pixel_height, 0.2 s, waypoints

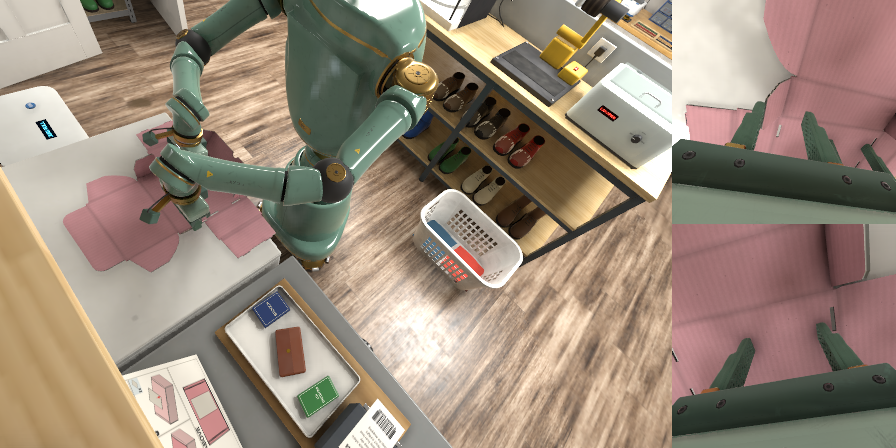R -254 769 565, -15 98 -14, -69 0 72, 76. L -201 717 396, -8 99 7, -69 -11 72, 46. Base. Camera 785, 19 85 50, 98 -22 0

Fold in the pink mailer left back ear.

R187175002502499500501 L184212059511500510498 B500500500
